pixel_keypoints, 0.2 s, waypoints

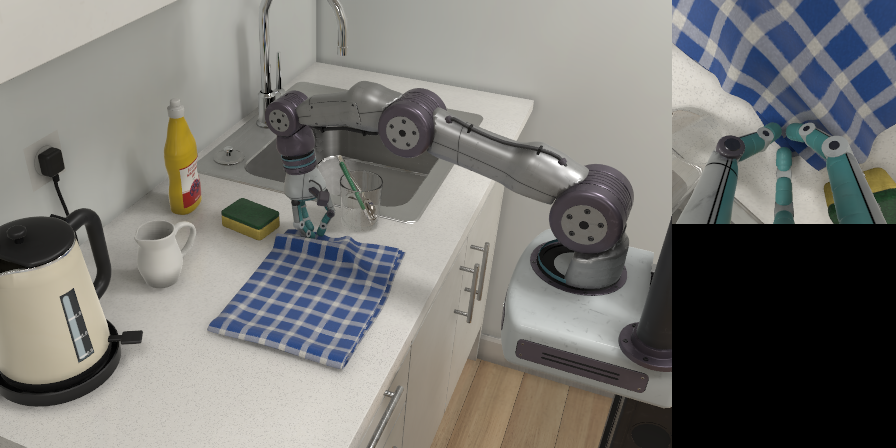R -40 12 1376, 17 87 45, -98 11 16, 14, tips 0 -10 124, 8 5 123, -18 11 122. Camera 781, 1 -84 -55

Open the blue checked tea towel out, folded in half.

R463419502484505504464508503t500500500i500500500m499500501
